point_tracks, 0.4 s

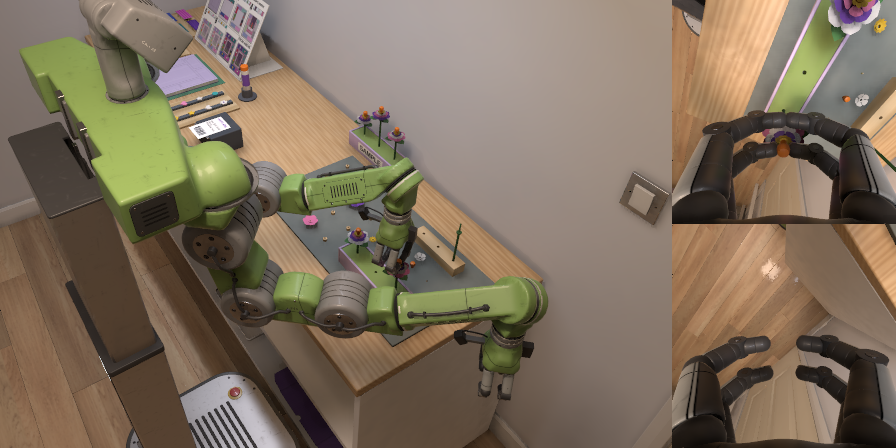R 308 311 1181, 0 72 69, 19 -68 71, 25, tips 19 -20 131, 18 20 130, -18 20 130, -18 -20 131. L 131 92 1389, 0 72 69, 52 -59 62, 0, tips 18 7 130, 18 -4 129, -18 -13 129, -18 12 129. Base. Camera 1180, 0 -72 -69
0: (502.0, 344.4, 1.098)
1: (489.9, 389.3, 1.166)
2: (490.0, 369.8, 1.197)
3: (0.019, -0.020, 0.131)
4: (0.018, 0.020, 0.130)
5: (-0.018, 0.020, 0.130)
6: (-0.018, -0.020, 0.131)
10: (395.0, 225.4, 1.306)
11: (393.1, 259.7, 1.395)
12: (389.2, 265.1, 1.383)
13: (0.018, 0.007, 0.130)
14: (0.018, -0.004, 0.129)
15: (-0.018, -0.013, 0.129)
16: (-0.018, 0.012, 0.129)
base: (0.000, 0.000, 0.000)

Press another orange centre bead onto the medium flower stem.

0: (502.2, 344.5, 1.099)
1: (490.0, 389.4, 1.166)
2: (490.2, 369.9, 1.197)
3: (0.019, -0.021, 0.131)
4: (0.018, 0.021, 0.130)
6: (-0.018, -0.020, 0.130)
10: (395.3, 224.5, 1.304)
11: (393.3, 258.9, 1.394)
12: (389.4, 264.3, 1.381)
13: (0.018, 0.004, 0.128)
14: (0.018, 0.001, 0.127)
15: (-0.018, -0.007, 0.127)
16: (-0.018, 0.007, 0.127)
